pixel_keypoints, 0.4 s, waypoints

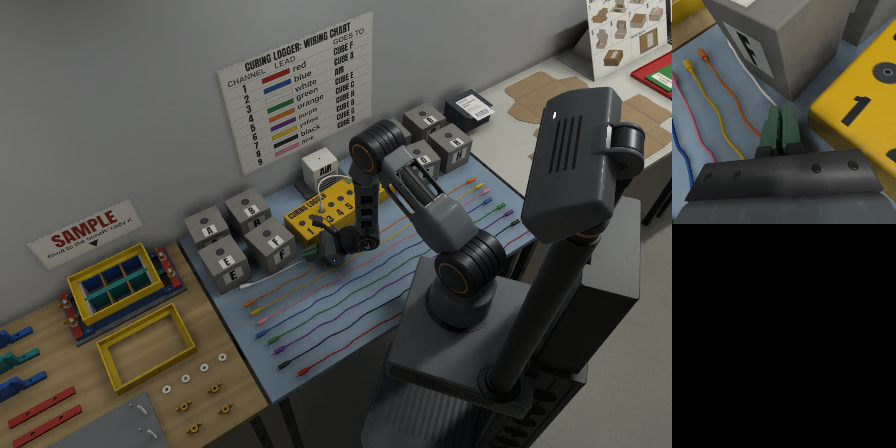R -76 89 1488, -84 33 42, 0 -78 62, 3. Base. Camera 1242, -4 -62 -78

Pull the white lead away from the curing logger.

R508524500472548501473541498 B500500500
